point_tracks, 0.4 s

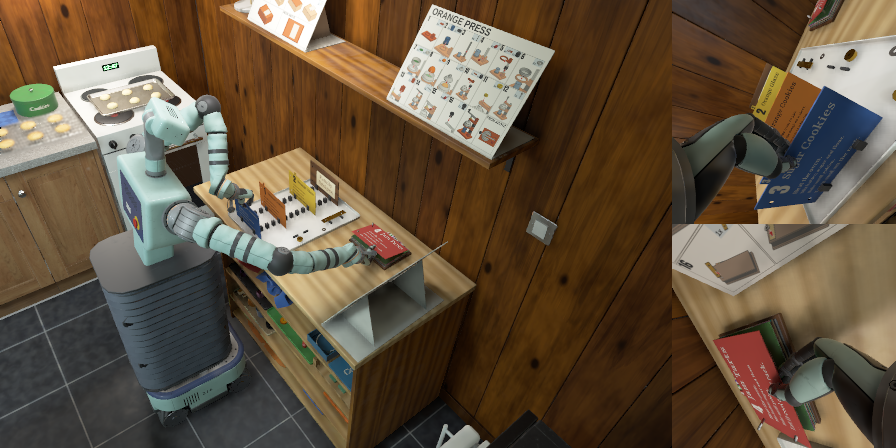R 148 97 1943, 50 -54 68, 5 80 60, 4, tips 13 30 104, 16 48 105, 4 45 104. L -361 -75 2008, -13 52 84, -81 43 -40, 0, tips 12 -35 104, 18 -45 105, 4 -45 105. Base. Camera 1391, 3 -76 -65
0: (358.4, 266.4, 1.862)
1: (373.0, 245.6, 1.936)
2: (373.0, 250.3, 1.950)
3: (0.013, 0.030, 0.104)
4: (0.016, 0.048, 0.105)
5: (0.004, 0.045, 0.104)
10: (244.7, 186.8, 1.908)
11: (243.1, 205.4, 2.004)
12: (247.4, 203.3, 2.012)
13: (0.012, -0.035, 0.104)
14: (0.018, -0.045, 0.105)
15: (0.004, -0.045, 0.105)
base: (0.000, 0.000, 0.000)

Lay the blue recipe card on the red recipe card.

0: (356.2, 269.2, 1.846)
1: (370.9, 247.5, 1.919)
2: (370.9, 253.5, 1.937)
3: (0.013, 0.029, 0.104)
4: (0.016, 0.051, 0.105)
5: (0.004, 0.053, 0.105)
10: (244.2, 180.1, 1.886)
11: (242.5, 199.2, 1.983)
12: (247.0, 197.0, 1.991)
13: (0.015, -0.049, 0.098)
14: (0.017, -0.033, 0.100)
15: (0.004, -0.039, 0.103)
